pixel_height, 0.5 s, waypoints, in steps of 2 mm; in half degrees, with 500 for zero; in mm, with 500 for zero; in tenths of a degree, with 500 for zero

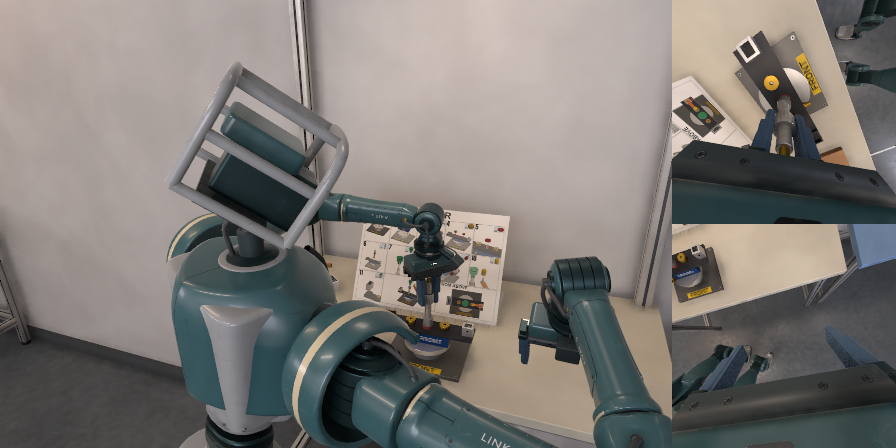R 332 540 657, 17 92 35, 90 -1 -44, 110. L 184 661 1064, 0 100 0, -93 0 -38, 25. Base. Camera 1644, -2 39 92, 100 6 0

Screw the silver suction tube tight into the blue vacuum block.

R565363552 L427298491499627499475
